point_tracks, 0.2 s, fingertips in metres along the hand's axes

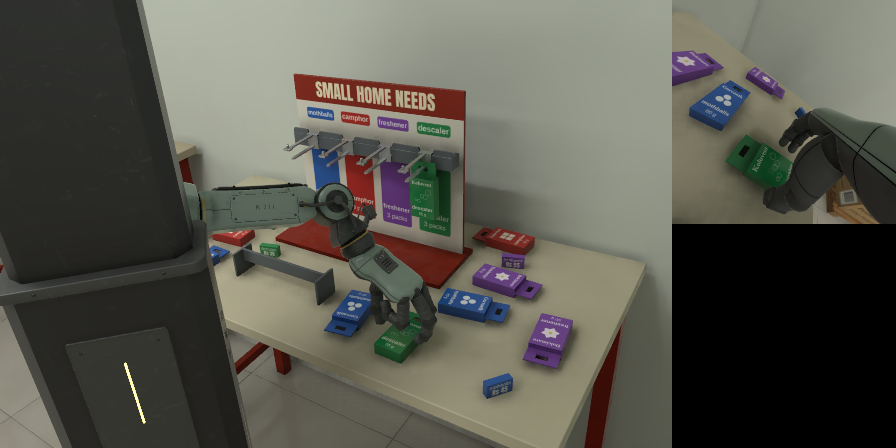R 121 186 1147, 9 88 47, 79 22 -57, 72, tips 20 11 149, 31 101 150, 8 102 150, -13 48 79. Base. Camera 1522, -9 -88 -47
0: (397.3, 268.8, 1.091)
1: (379.6, 315.5, 1.173)
2: (421.5, 331.1, 1.121)
3 thumb: (0.020, 0.011, 0.149)
4 index: (0.031, 0.101, 0.150)
5 middle: (0.008, 0.102, 0.150)
6 ring: (-0.013, 0.048, 0.079)
base: (0.000, 0.000, 0.000)

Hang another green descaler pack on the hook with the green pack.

0: (397.4, 271.7, 1.094)
1: (379.7, 318.0, 1.176)
2: (421.7, 333.8, 1.124)
3 thumb: (0.020, 0.010, 0.149)
5 middle: (0.008, 0.101, 0.150)
